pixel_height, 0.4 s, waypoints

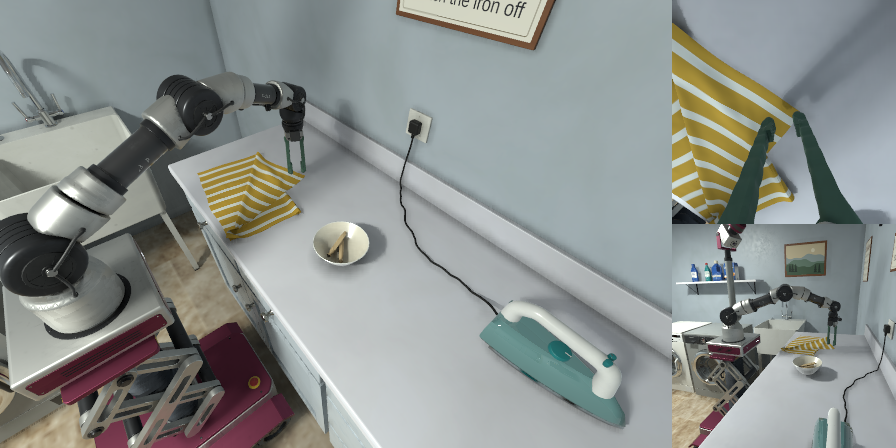R -141 665 931, -1 100 -1, 97 1 23, 28. Camera 707, 0 71 70, 100 0 0

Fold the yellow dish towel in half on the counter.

R297173017502504500500
